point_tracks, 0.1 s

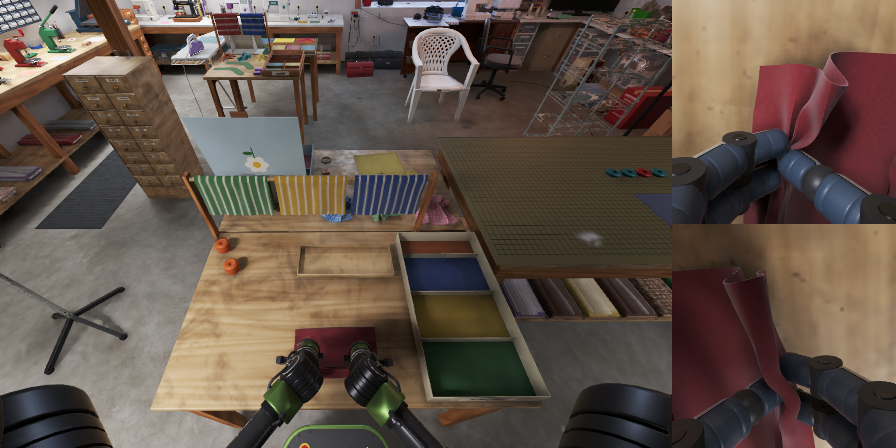R 67 442 802, 0 66 75, 0 75 -66, 0, tips 0 -7 146, 12 5 147, -12 5 147. L -76 438 807, 0 66 75, 0 -75 66, 0, tips 0 5 146, 12 -6 147, -12 -8 147. Base. Head 0 48. Camera 941, 0 -67 -74
0: (360.0, 358.0, 0.712)
1: (357.1, 365.5, 0.809)
2: (357.5, 372.8, 0.795)
3: (0.000, -0.007, 0.146)
4: (0.012, 0.005, 0.147)
5: (-0.012, 0.005, 0.147)
10: (306.9, 355.8, 0.717)
11: (310.3, 363.5, 0.814)
12: (309.9, 370.8, 0.800)
13: (0.000, 0.005, 0.146)
14: (0.012, -0.006, 0.147)
15: (-0.012, -0.008, 0.147)
base: (0.000, 0.000, 0.000)
head: (-0.001, 0.837)

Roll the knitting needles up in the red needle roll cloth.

0: (360.3, 352.8, 0.703)
1: (357.3, 359.5, 0.802)
2: (357.6, 366.8, 0.790)
3: (0.000, 0.002, 0.142)
4: (0.012, -0.003, 0.144)
5: (-0.012, -0.001, 0.144)
10: (307.0, 350.8, 0.710)
11: (310.5, 357.7, 0.809)
12: (310.1, 365.0, 0.796)
13: (0.000, -0.005, 0.142)
14: (0.012, 0.001, 0.144)
15: (-0.012, 0.000, 0.144)
head: (-0.004, 0.837)
